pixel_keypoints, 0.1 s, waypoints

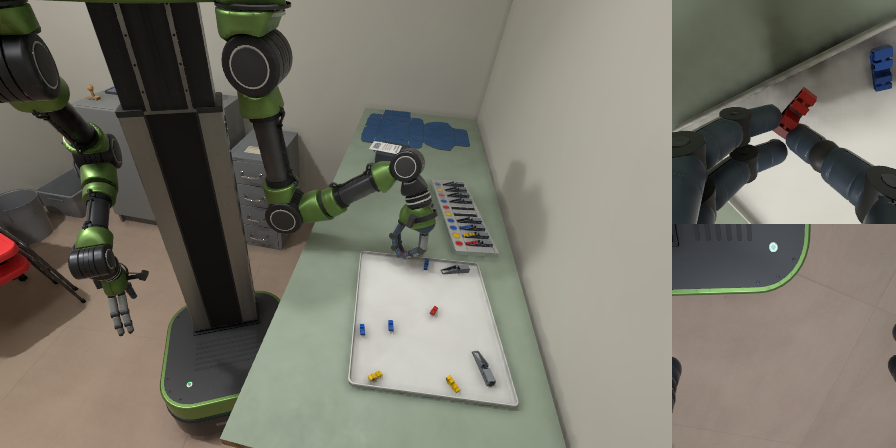R -594 250 985, 4 86 51, 34 47 -82, 126, tips 0 -75 146, 12 74 147, -12 74 147. L 177 73 902, -20 79 58, 74 51 -44, 0, tips 0 10 145, 12 -10 147, -12 -4 145. Base. Camera 1476, 3 -79 -62

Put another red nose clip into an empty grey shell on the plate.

R279578501298604501290654500t500500500i500500500m500500500 L588447523581506521578503520t500496498i500506498m500500500 B500500500
